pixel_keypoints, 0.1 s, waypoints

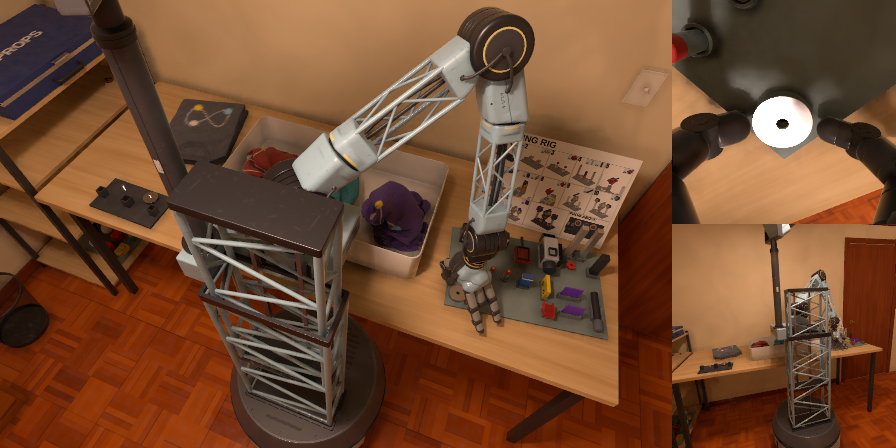R 366 205 1304, -1 61 79, 52 68 -52, 54, tips 0 -40 163, 30 125 157, 0 38 165, -30 122 160. Base. Camera 1181, 0 -61 -79

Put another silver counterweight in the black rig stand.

R631570504612586505630618502t500500500i500500499m500500500r500504496 B500500500
